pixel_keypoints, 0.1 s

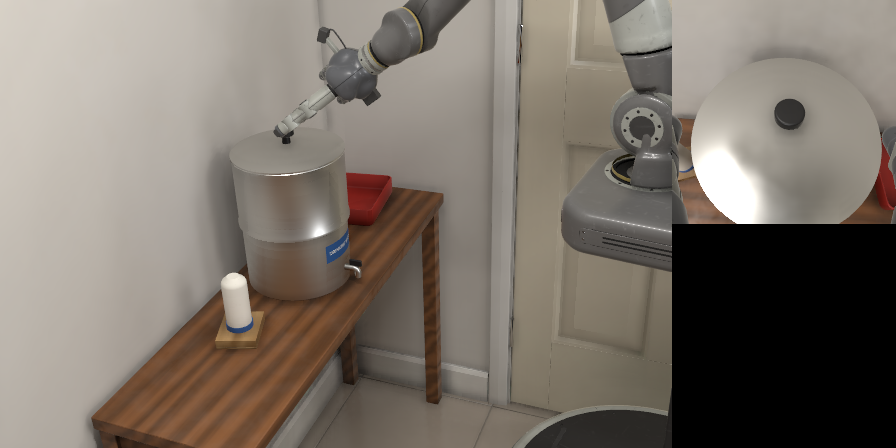R -61 -223 1692, -69 43 58, 39 -45 80, 152, tips 0 -93 176, 30 124 158, 0 90 178, -30 124 158. Base. Camera 1640, -7 -88 -47

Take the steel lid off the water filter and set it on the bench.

R509283504447354505483309502t500507503i500499500m500490503r500499500 B500500500
